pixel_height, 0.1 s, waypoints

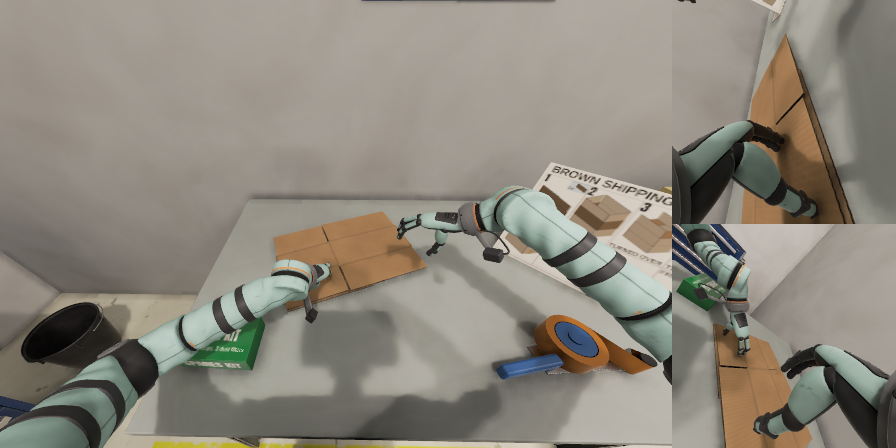R 186 379 367, -24 96 14, -83 -27 48, 63, tips 13 2 104, 18 77 105, 3 77 105. L -58 542 368, -24 94 25, -68 3 -73, 77, tips 13 5 104, 17 -87 105, 4 -83 105. Base. Head 0 33. Camera 564, 0 66 75, 100 0 0

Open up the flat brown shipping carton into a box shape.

R414242185500500500499t500501500i500500500m500500500 L316293017497496502485t500500501i504511502m500500500 B500501500 E501500
